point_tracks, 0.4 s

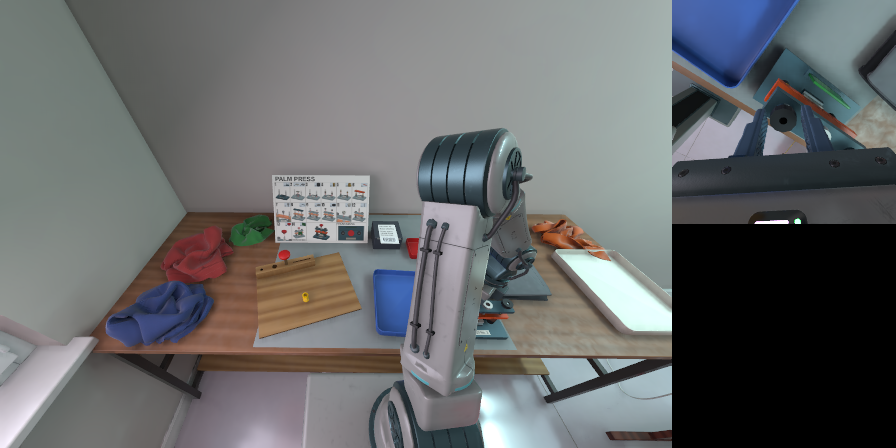R 399 228 660, 0 74 67, 76 -43 48, 36. Base. Head 0 42. Camera 1553, 0 -74 -67
0: (489.1, 276.5, 0.580)
1: (465.7, 306.0, 0.647)
2: (474.7, 294.7, 0.674)
base: (0.000, 0.000, 0.000)
head: (0.002, 0.734)

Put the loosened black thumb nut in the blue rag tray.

0: (489.2, 277.2, 0.580)
1: (460.3, 299.3, 0.664)
2: (480.6, 302.3, 0.657)
